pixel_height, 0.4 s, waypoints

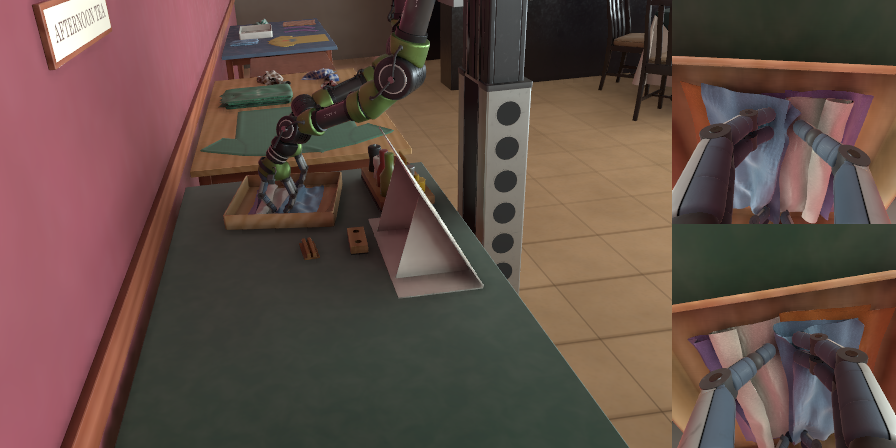R -187 704 1825, 3 100 0, 99 -3 -13, 18, tips 0 -18 146, 12 17 147, -12 17 147. L -209 705 1639, 3 100 1, -99 3 13, 20, tips 0 19 145, 12 -18 147, -12 -18 147. Base. Camera 743, -3 42 90, 100 7 0

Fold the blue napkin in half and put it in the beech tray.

R286168082t500500500i500501500m500500500 L274192081500500500501t500500500i500500500m500500500
